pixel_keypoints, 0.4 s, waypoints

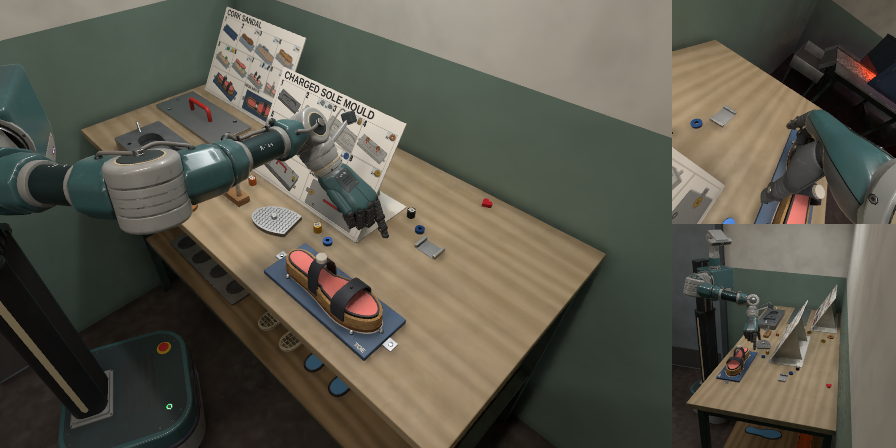R 54 -7 930, 13 64 76, 74 45 -50, 72, tips 15 -12 123, 16 106 124, 6 44 74, -9 40 66, -21 39 59. Base. Camera 772, -1 -74 -68

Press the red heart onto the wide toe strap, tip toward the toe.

R520431500509480498541507502t501501500i500500500m500500500r500500500l500500500 B511480515
